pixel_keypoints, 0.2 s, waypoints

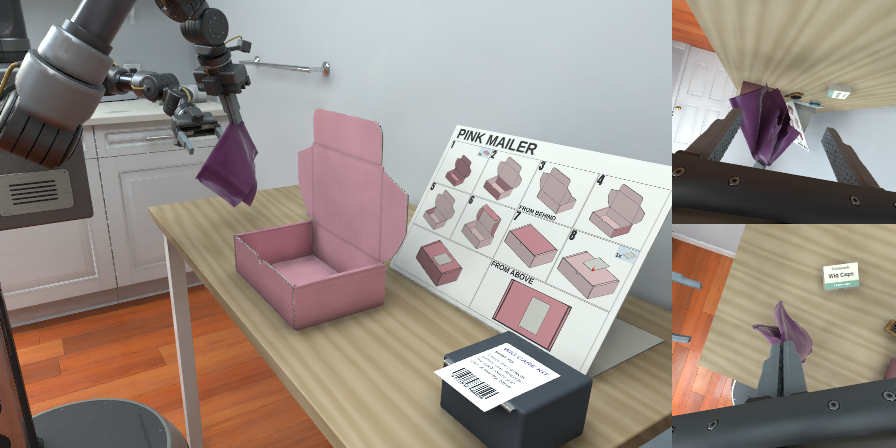R -229 -241 1190, 17 75 63, 89 15 -42, 2. L -333 -203 1377, 54 68 -50, 80 -21 57, 90. Base. Camera 425, 0 -94 -34

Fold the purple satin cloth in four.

R384266501395340501401340505 L353343500390378501352386500 B500500500
